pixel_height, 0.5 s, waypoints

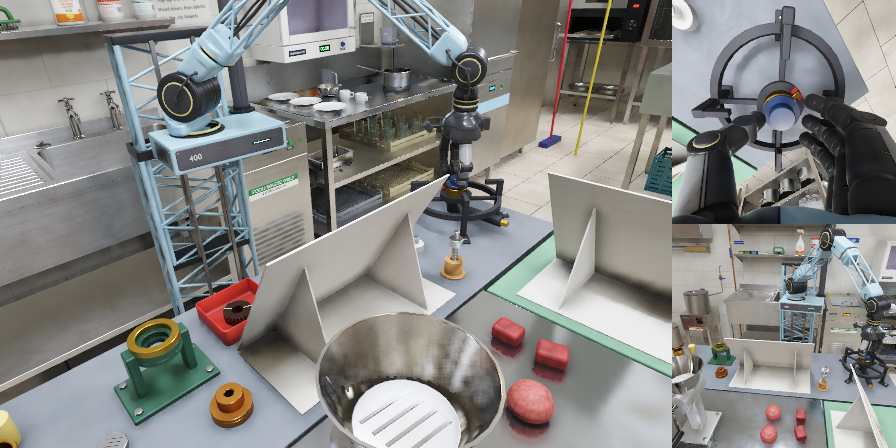R 308 455 1097, 1 100 7, 2 -7 100, 49, tips 0 -37 176, 30 35 178, 0 35 178, -30 35 178. Camera 587, -2 48 88, 100 5 0

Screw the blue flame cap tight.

R458174128500406500471t500513500i500488500m500487500r500488500
